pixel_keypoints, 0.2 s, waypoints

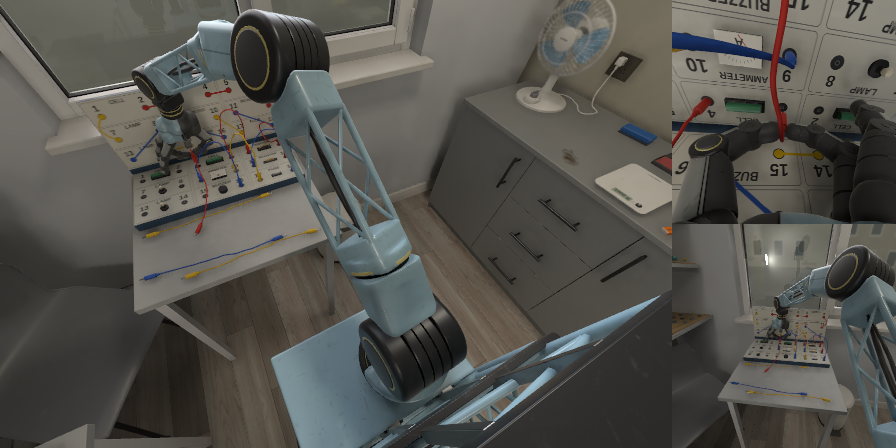R -484 -232 938, -15 46 87, -87 36 -33, 4, tips 0 -16 158, 30 95 176, 0 11 160, -30 95 176. Base. Camera 693, 0 -60 -80

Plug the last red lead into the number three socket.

R344356507359397503355398507t500508496m500489493r500500500 B500500500
